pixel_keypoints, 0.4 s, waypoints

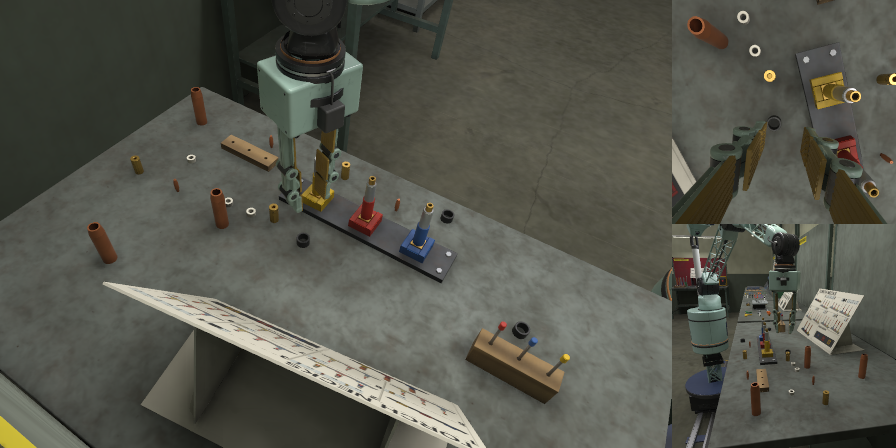R -46 -58 793, -5 64 77, 81 -42 41, 44. Base. Camera 699, 6 -64 -76

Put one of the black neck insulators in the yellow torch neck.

R470431567453513561484492557 B500500500
